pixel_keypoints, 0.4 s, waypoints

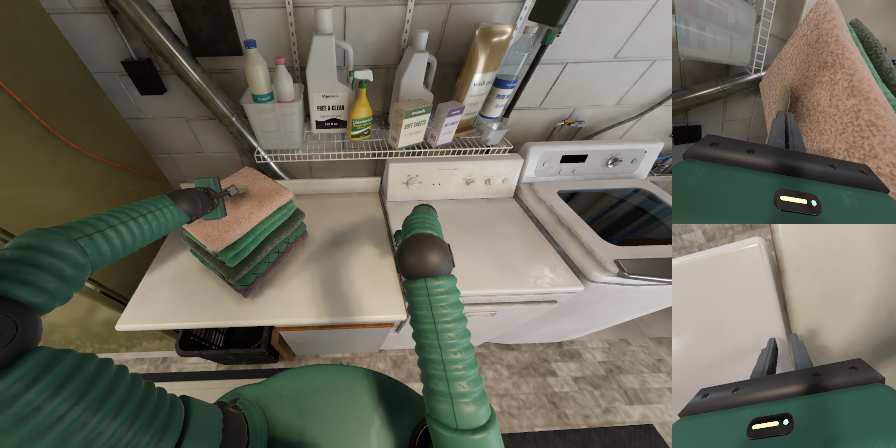R 268 110 890, 2 52 86, -100 6 -1, 24. L -347 -98 718, -9 -24 97, 8 96 25, 3. Base. Head 4 49. Camera 837, -2 -65 -76

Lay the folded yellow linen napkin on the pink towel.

L376470502393464500392459503 B500500500
